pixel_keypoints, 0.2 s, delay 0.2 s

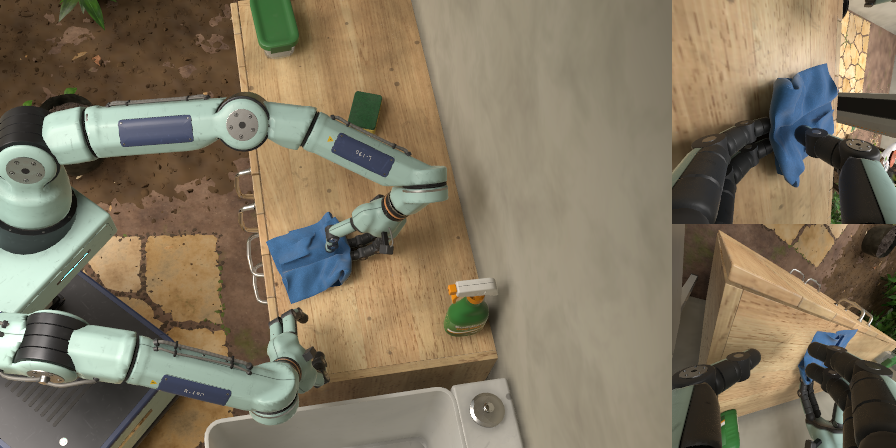R -57 230 1700, 18 -18 97, -53 -84 -6, 60, tips 0 -42 176, 15 40 178, -15 40 178. L 14 48 1820, -55 44 71, -82 -13 -55, 26, tips 0 25 177, 15 -24 178, -15 -24 178. Camera 2509, 1 -44 -90

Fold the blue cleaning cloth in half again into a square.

R457703500482699500458645500t500500500i500500500m500500500 L545492495506529500528532499t500501500i500498500m500499500
